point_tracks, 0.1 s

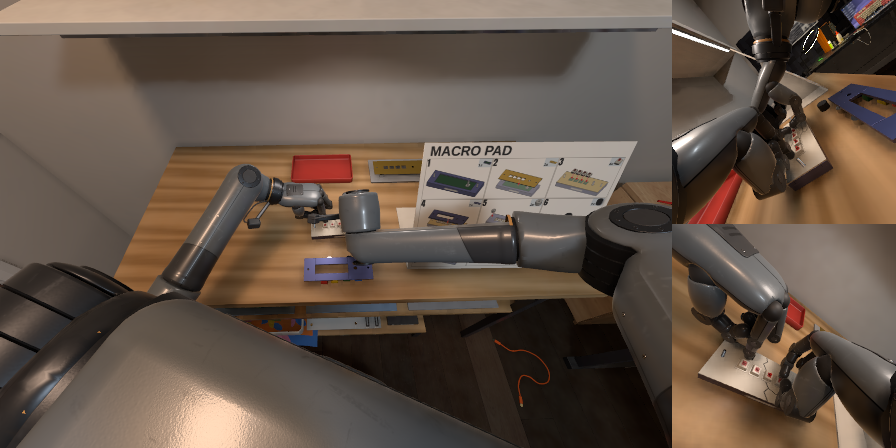R 34 -4 691, 0 56 83, 8 -83 56, 0, tips 17 37 107, 24 52 108, 6 45 64, -14 43 56. L -35 -18 695, 41 47 78, -91 31 29, 0, tips 23 -44 81, 24 -50 125, 6 -44 75, -13 -41 67. Head 22 56. Camera 596, 0 -56 -83
0: (349.7, 192.0, 0.591)
1: (347.5, 224.7, 0.685)
2: (347.8, 218.5, 0.696)
3: (0.017, 0.037, 0.107)
4: (0.024, 0.052, 0.108)
5: (0.006, 0.045, 0.064)
6: (-0.014, 0.043, 0.056)
10: (298.8, 190.8, 0.601)
11: (318.6, 217.4, 0.698)
12: (325.3, 215.0, 0.692)
13: (0.023, -0.044, 0.081)
14: (0.024, -0.050, 0.125)
15: (0.006, -0.044, 0.075)
16: (-0.013, -0.041, 0.067)
head: (0.382, 0.978)

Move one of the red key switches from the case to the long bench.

0: (350.1, 192.8, 0.594)
1: (347.8, 225.4, 0.688)
2: (348.1, 219.1, 0.699)
3: (0.018, 0.039, 0.106)
4: (0.024, 0.049, 0.107)
6: (-0.014, 0.043, 0.057)
10: (299.7, 192.1, 0.605)
11: (319.1, 218.4, 0.702)
12: (325.7, 216.1, 0.696)
14: (0.025, -0.055, 0.126)
